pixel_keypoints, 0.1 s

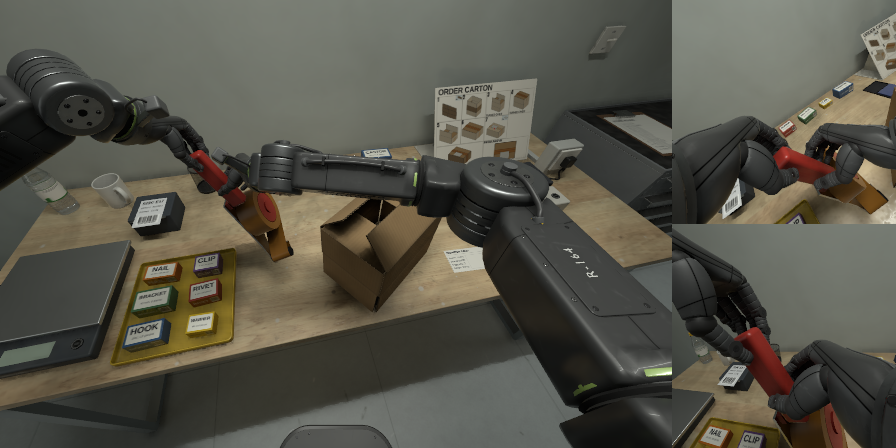R -227 -78 535, -75 46 48, -7 -77 63, 16, tips 12 23 104, 16 52 105, 4 52 104, -11 52 103, -24 52 91. L -252 -114 489, 29 61 74, 9 75 -66, 16, tips 13 -27 104, 19 -55 105, 3 -55 105, -11 -49 102, -23 -74 92. Base. Head 0 49. Camera 1536, 0 -66 -75

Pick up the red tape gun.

R427392500388448504389437486t503531487i501483493m500494497r501495498l501499499 L314313490364412504366402484t501475489i499516494m500511496r500501499l500500500 B500500500 E500500
